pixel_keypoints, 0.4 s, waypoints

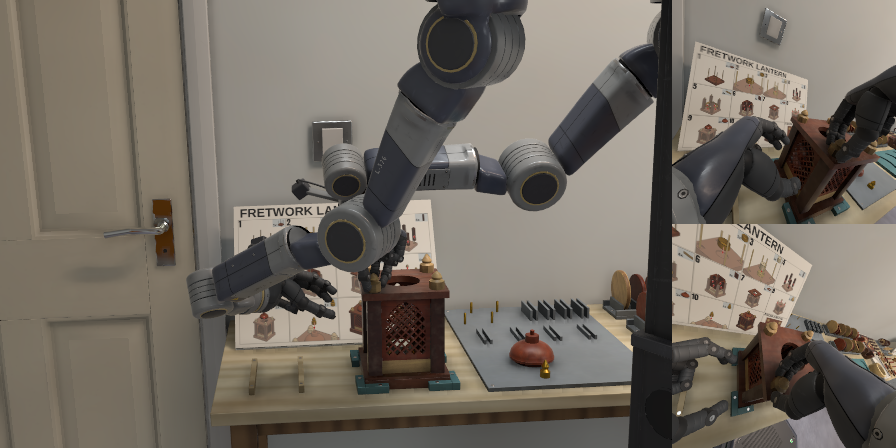R 64 98 1406, 3 98 21, 52 -19 83, 22, tips 16 27 124, 24 64 125, 6 65 126, -10 43 56, -22 42 51. L -15 138 1430, 87 43 23, 4 42 -91, 51, tips 15 -14 125, 24 -80 126, 6 -80 126, -10 -40 66, -21 -39 59. Base. Camera 581, -3 -98 -21

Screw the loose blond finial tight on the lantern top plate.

R535483500541590494532578506t500494500i500508500m500507500r500498504l500499503 L430574500491632498490600502t500500500i500500500m500500500r500500500l500500500 B500500500
